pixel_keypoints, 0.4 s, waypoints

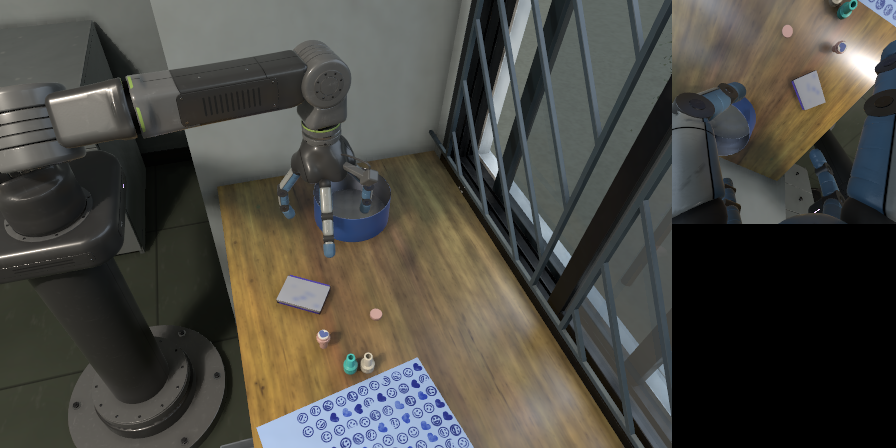R -17 -26 852, 3 72 69, -100 7 -3, 112, tips 0 -66 147, 115 0 129, 0 62 147, -115 0 129. Camera 1540, 0 -69 -73

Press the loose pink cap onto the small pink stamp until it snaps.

R529495506553554521498580497t500512500i500500500m500482499r500500500
